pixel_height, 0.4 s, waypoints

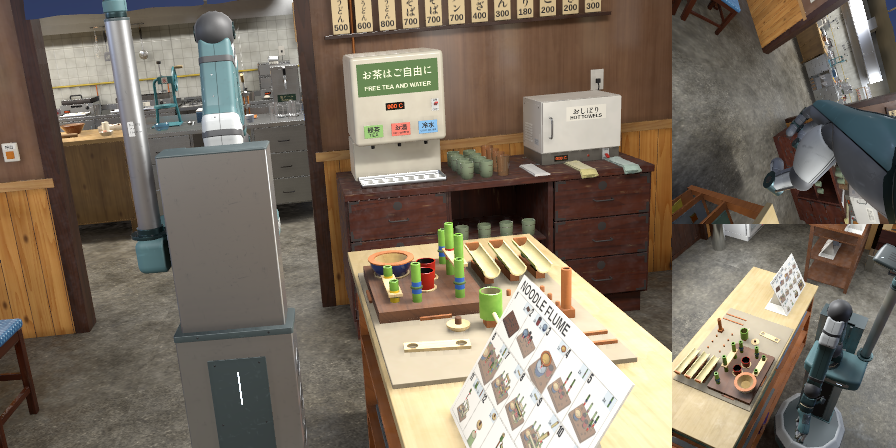R -303 494 2111, 30 94 15, -45 0 89, 27, tips 17 18 106, 17 76 107, 6 44 75. Base. Camera 736, -2 27 96, 100 8 0

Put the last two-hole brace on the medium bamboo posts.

R249200242500500500501t500501501i500500500m500500499 B482500502
